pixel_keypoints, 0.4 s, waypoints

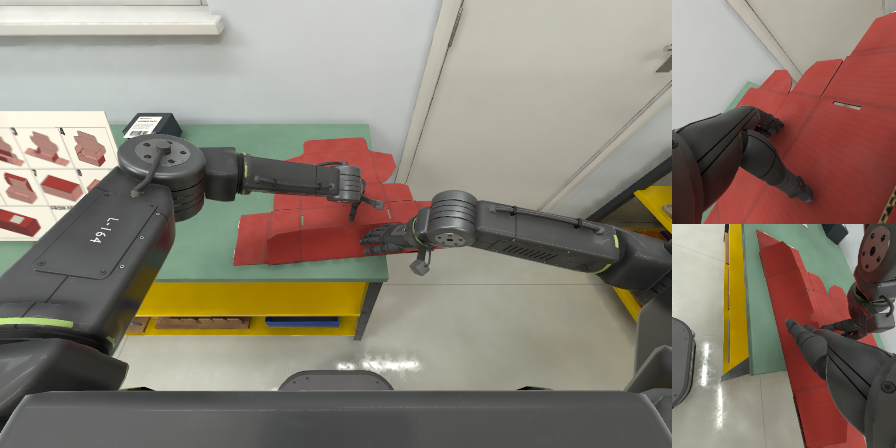R 129 82 556, 17 69 71, -72 -40 56, 25, tips 47 87 63, 23 121 81, 3 129 86, -14 121 83, -33 103 71. L 56 -54 694, 0 56 83, -29 79 -54, 81, tips 13 9 104, 18 -89 104, 3 -88 106, -11 -90 102, -24 -88 86. Base. Head 0 54. Camera 1307, 0 -58 -81

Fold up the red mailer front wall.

R558503499566565500547548505t500500499i500500500m500500500r498501499 L522426512514494506522454509t499502499m501509501 B500500500 E500500
